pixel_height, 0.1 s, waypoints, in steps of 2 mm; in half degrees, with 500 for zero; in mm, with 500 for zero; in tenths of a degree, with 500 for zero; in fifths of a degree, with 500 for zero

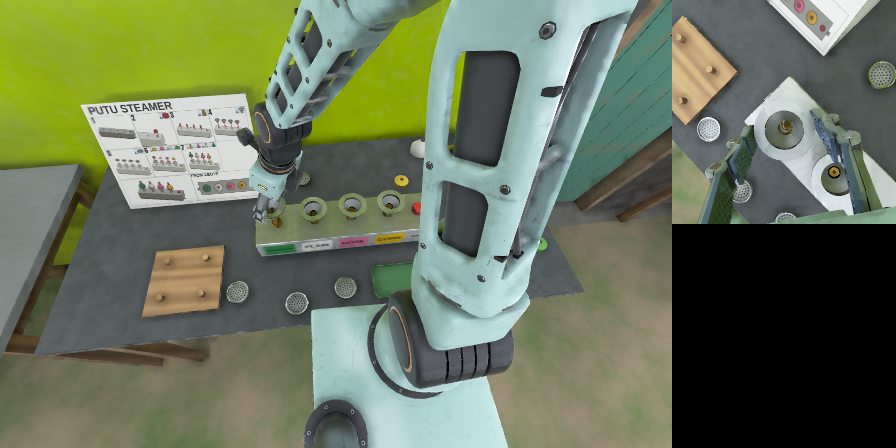R -156 548 369, -28 95 12, 40 0 92, 70. Base. Head -4 60. Camera 1530, 0 87 50, 100 0 0

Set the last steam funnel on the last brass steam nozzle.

R270204489500501499497
